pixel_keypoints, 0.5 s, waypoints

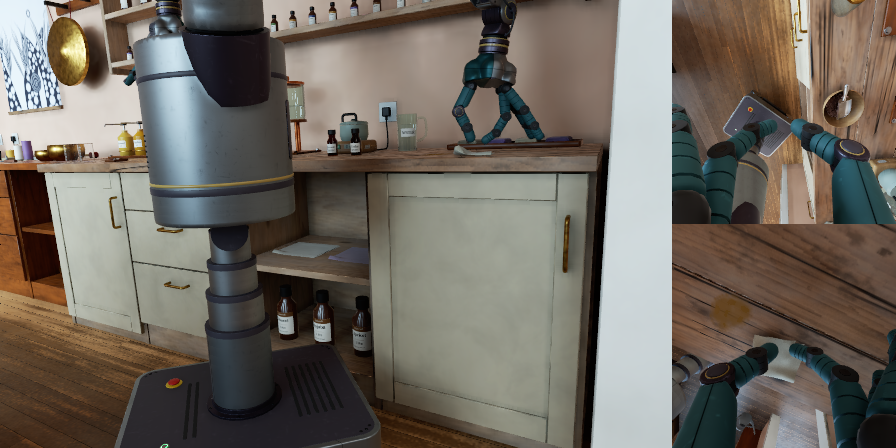R 437 -272 1416, -10 97 23, 99 12 -10, 18, tips 0 -25 232, 37 163 207, 0 21 234, -37 164 207. L -566 -490 1655, 5 98 20, 61 -19 77, 22, tips 0 27 232, 37 -160 210, 0 -24 234, -37 -164 207. Camera 992, -5 -98 -20

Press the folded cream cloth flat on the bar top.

R648313502636373502645375502t500502500i500500500m500498501r500500499 L337241500t500500500i500495495m500501500r500500500
